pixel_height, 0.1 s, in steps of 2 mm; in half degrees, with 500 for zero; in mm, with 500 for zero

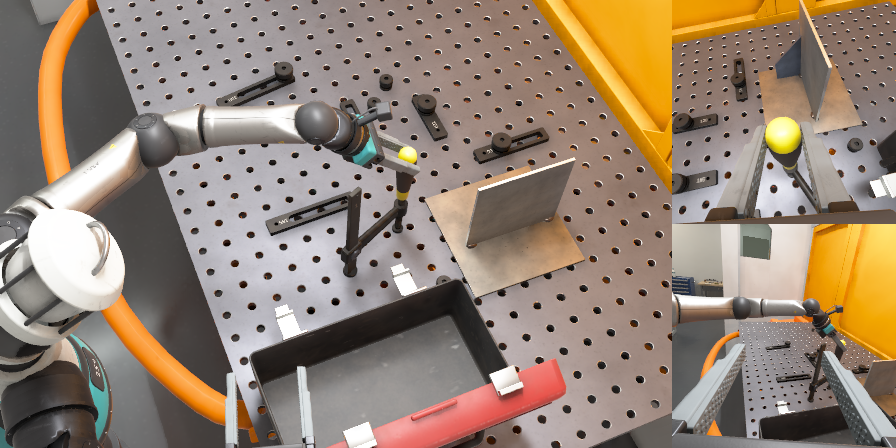R -87 1127 467, -9 7 99, 100 -1 9, 80. L 133 1320 965, 71 68 18, 24 1 -97, 33. Camera 2441, 0 85 53, 100 0 0

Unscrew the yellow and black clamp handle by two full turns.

R266380657 L409158561501475500490
